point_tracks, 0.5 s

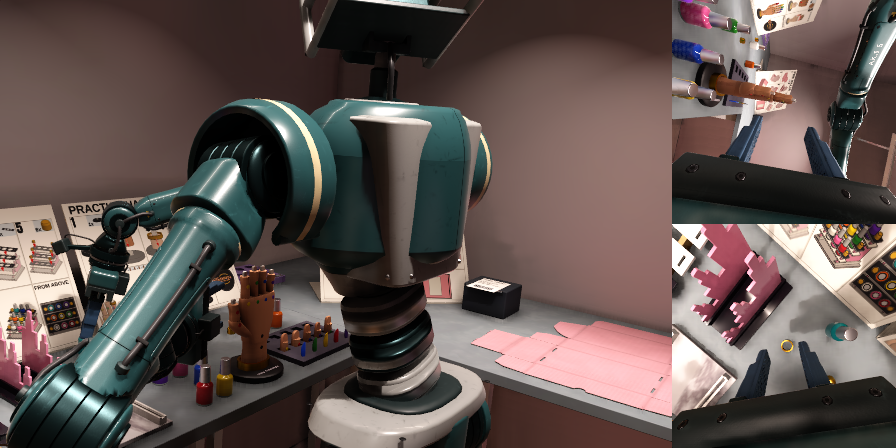R -452 189 1217, -31 95 9, -30 -19 93, 38. L -197 133 1088, 26 -16 95, 7 -98 -18, 56. Base. Camera 527, 7 -98 -18
0: (105.1, 265.0, 1.206)
1: (85.9, 332.5, 1.190)
2: (87.3, 321.7, 1.244)
10: (179.0, 327.4, 0.974)
11: (215.3, 282.3, 1.082)
12: (213.4, 327.0, 1.095)
base: (0.000, 0.000, 0.000)

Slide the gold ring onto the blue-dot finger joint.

0: (105.1, 277.0, 1.210)
1: (85.8, 344.3, 1.194)
2: (87.1, 333.0, 1.249)
10: (179.1, 327.3, 0.974)
11: (215.5, 282.2, 1.082)
12: (213.6, 326.9, 1.095)
